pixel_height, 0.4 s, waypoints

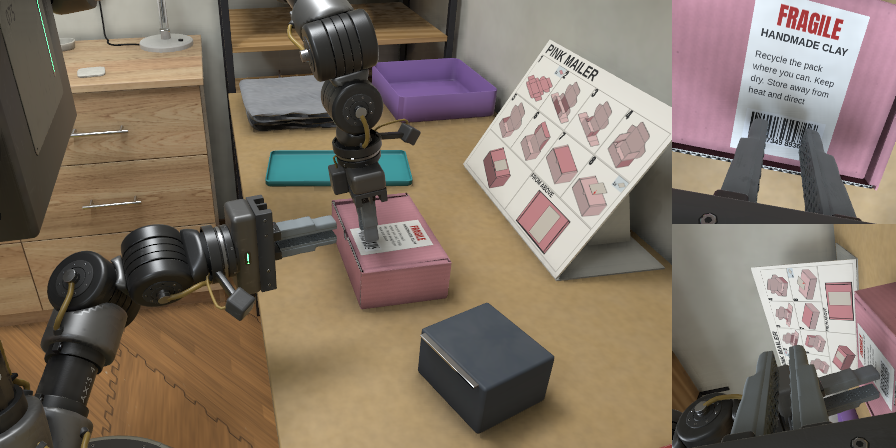R -13 410 654, 93 0 37, 0 100 0, 10. L 50 498 803, 14 99 3, 20 0 -98, 25. Base. Camera 585, 0 52 85, 100 0 0

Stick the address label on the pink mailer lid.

R325230175500500500500 L366236071500500500500 B500500500
